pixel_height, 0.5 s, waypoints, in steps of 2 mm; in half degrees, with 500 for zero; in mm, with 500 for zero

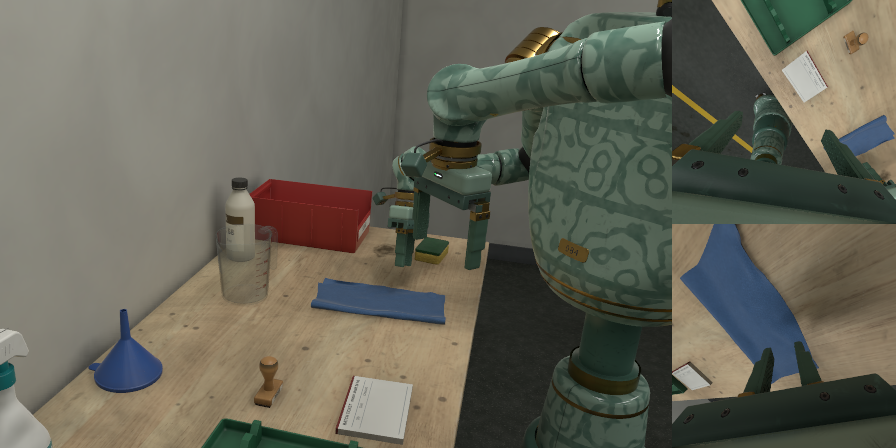R 171 593 1351, -6 95 -30, 49 29 82, 30. L 169 359 879, 0 100 0, -49 0 87, 110. Camera 1570, 1 35 94, 100 -3 0

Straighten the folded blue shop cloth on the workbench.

R345259483533463500503 L445244606
